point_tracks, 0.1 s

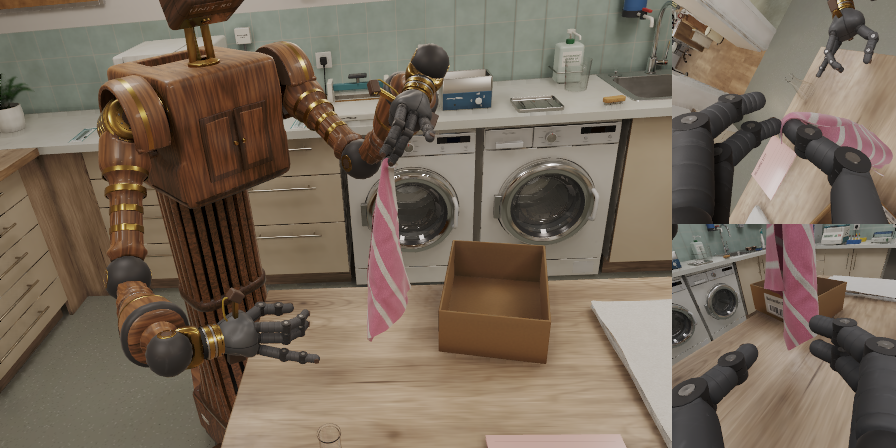R -80 175 1047, 86 -18 48, 51 36 -78, 46, tips 0 -33 145, 23 30 147, 0 31 146, -23 103 129. L 99 -115 1002, -36 85 -38, -30 28 91, 0, tips 0 8 144, 23 -25 147, 0 -9 145, -23 -103 128. Camera 827, -9 -88 -47
0: (232.2, 333.9, 0.989)
1: (284.8, 308.0, 1.073)
2: (300.7, 325.1, 1.022)
3: (0.000, -0.033, 0.145)
4: (0.023, 0.030, 0.147)
5: (0.000, 0.031, 0.146)
6: (-0.023, 0.103, 0.129)
10: (410.7, 107.6, 1.048)
11: (388.0, 161.3, 1.011)
12: (392.4, 157.0, 0.993)
13: (0.000, 0.008, 0.144)
14: (0.023, -0.025, 0.147)
15: (0.000, -0.009, 0.145)
16: (-0.023, -0.103, 0.128)

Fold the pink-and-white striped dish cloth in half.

0: (232.1, 333.7, 0.989)
1: (284.9, 308.0, 1.073)
2: (300.6, 325.0, 1.022)
3: (0.000, -0.032, 0.145)
5: (0.000, 0.030, 0.146)
10: (410.7, 107.6, 1.048)
11: (388.0, 161.2, 1.011)
12: (392.4, 157.0, 0.993)
13: (0.000, 0.004, 0.143)
15: (0.000, -0.003, 0.143)
16: (-0.023, -0.104, 0.128)
